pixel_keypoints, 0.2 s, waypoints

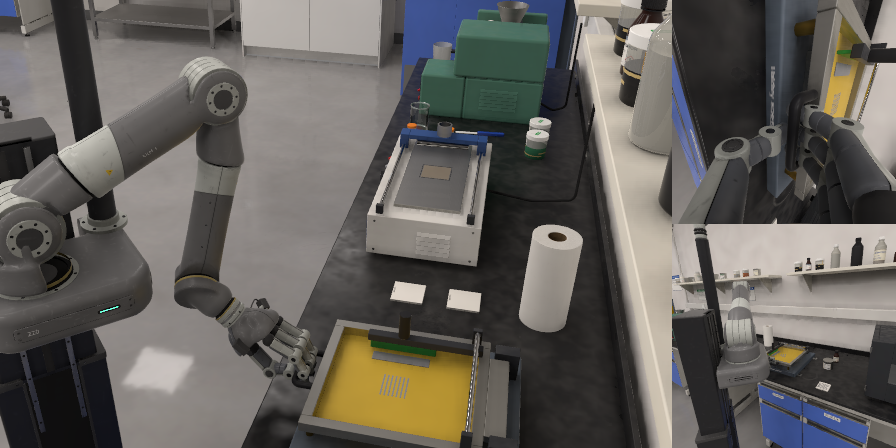R -73 303 1506, 73 66 18, 64 -58 -51, 0, tips 0 -2 172, 30 11 177, 0 16 179, -30 12 178. Camera 1083, 1 -87 -50

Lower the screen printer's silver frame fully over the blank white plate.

R413649495452711497463699493t500483501i500511499m500511499r500511499
